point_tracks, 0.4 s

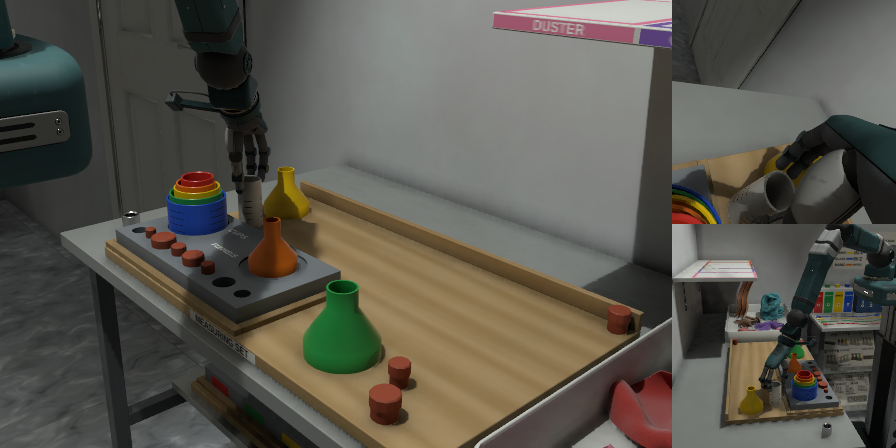R -146 -75 1209, -1 93 36, 25 -35 90, 51, tips 15 13 125, 21 80 125, 4 80 125. Base. Camera 477, 1 -93 -37
0: (243.9, 105.7, 1.166)
1: (238.5, 184.2, 1.177)
2: (254.0, 171.6, 1.241)
3: (0.015, 0.013, 0.125)
4: (0.021, 0.080, 0.125)
5: (0.004, 0.080, 0.125)
base: (0.000, 0.000, 0.000)

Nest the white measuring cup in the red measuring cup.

0: (243.9, 105.6, 1.166)
1: (240.1, 182.8, 1.183)
2: (252.6, 172.7, 1.235)
3: (0.015, 0.020, 0.125)
4: (0.021, 0.072, 0.125)
5: (0.004, 0.074, 0.125)
